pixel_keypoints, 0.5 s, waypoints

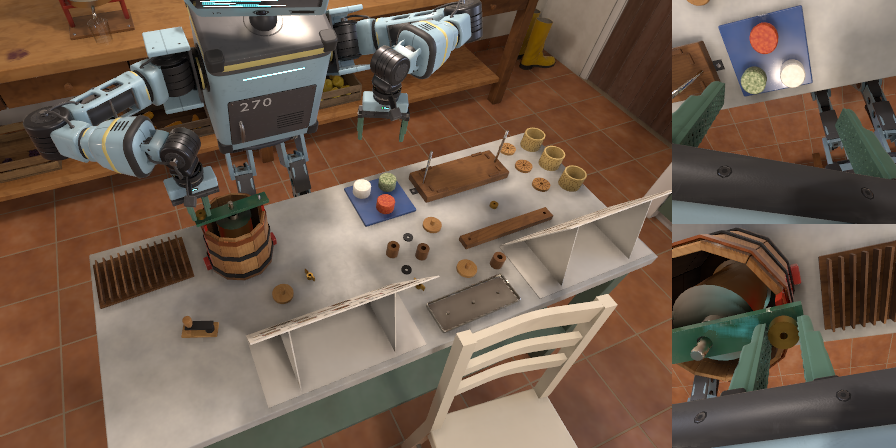R -337 -28 1135, -3 63 77, -89 34 -31, 25. L 120 -238 1223, -3 63 78, -100 -6 1, 100. Base. Camera 1094, 3 -63 -78

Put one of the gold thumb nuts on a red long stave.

R354432500367486491362480509 L548310500 B500500500
